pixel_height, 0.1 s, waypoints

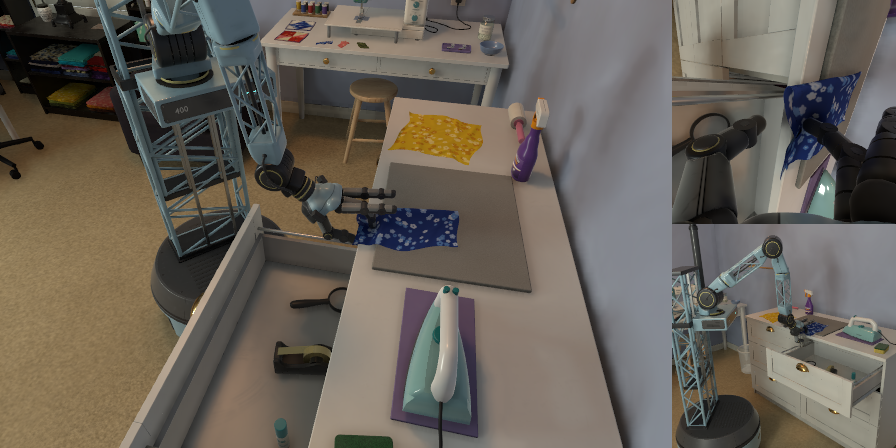R 69 775 825, 74 67 -5, 66 -75 -4, 50, tips 0 -37 176, 30 124 157, 0 36 178, -30 125 157. Camera 978, 1 68 74, 100 -1 0

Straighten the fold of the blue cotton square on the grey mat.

R357229202500500501497t500499500i500500500m500497500r500500500
